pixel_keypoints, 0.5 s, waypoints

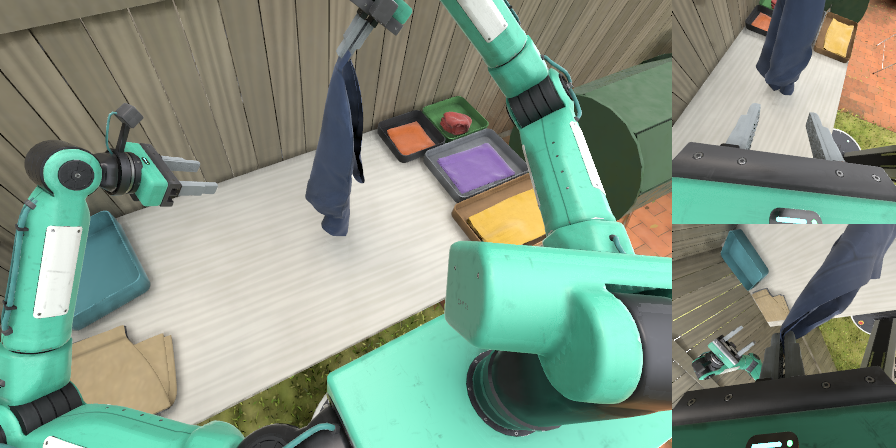R 17 -320 665, -57 63 53, 80 25 55, 3. L -247 -86 655, 58 -6 82, 64 66 -40, 55. Base. Camera 1067, 2 -53 -85

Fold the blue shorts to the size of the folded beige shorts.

R553139483509229487516234488 L301446551377467535360428536 B500500500
